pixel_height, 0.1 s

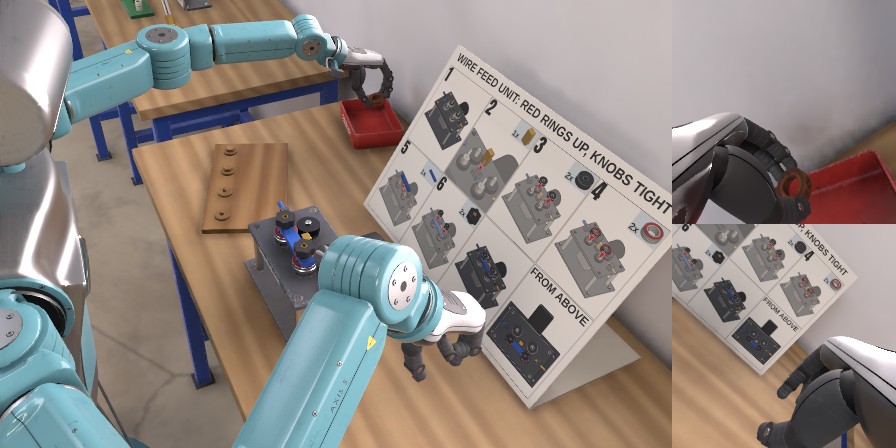R 125 582 442, 1 100 0, 90 -1 43, 18, tips 15 23 124, 15 70 125, 7 44 74. L 100 694 1244, 28 96 6, -81 27 -52, 29, tips 16 -24 124, 24 -68 126, 6 -68 125. Base. Camera 773, 1 65 76, 100 -2 0

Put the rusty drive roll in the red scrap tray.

R437363191500500500501t500500500i500500500m500500500 L375095080500500500485t502480495i499509498m500510497 B500500500
